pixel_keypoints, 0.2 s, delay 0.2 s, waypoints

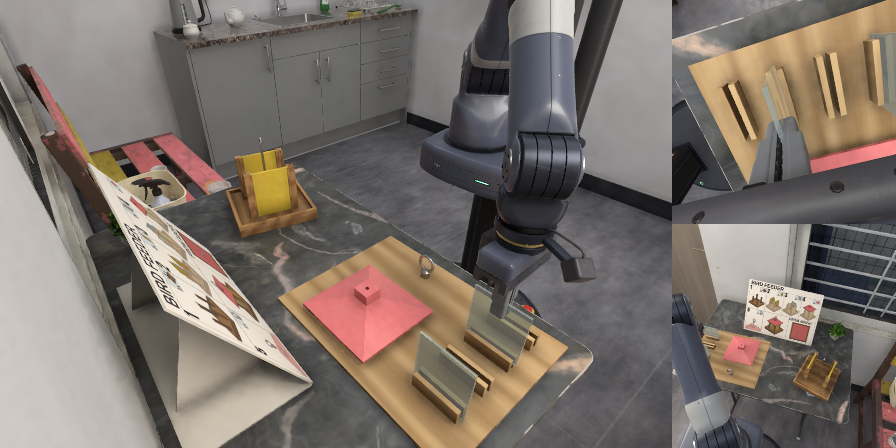R 238 119 574, 3 82 57, -78 37 -50, 3. Base. Camera 545, -4 -82 -57

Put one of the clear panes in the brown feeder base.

R686430429668542436660551439 B500500500
